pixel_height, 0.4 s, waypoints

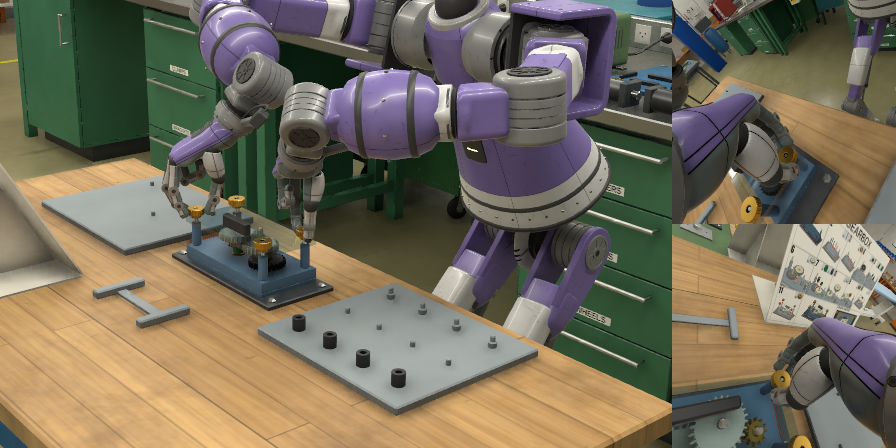R -209 569 1624, 0 100 1, -100 0 -2, 22, tips 14 27 125, 25 64 126, 6 64 126, -10 43 56. L -39 570 1537, 0 100 0, 19 0 -98, 22, tips 16 -27 124, 24 -65 125, 6 -65 125, -10 -42 56. Base. Camera 662, 0 34 94, 100 -1 0

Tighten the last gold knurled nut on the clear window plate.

R195206093500414499512t501496500i499506500m501507500r500499505 L305226093500414501510t499505500i500495500m500495500r500501508 B500500500
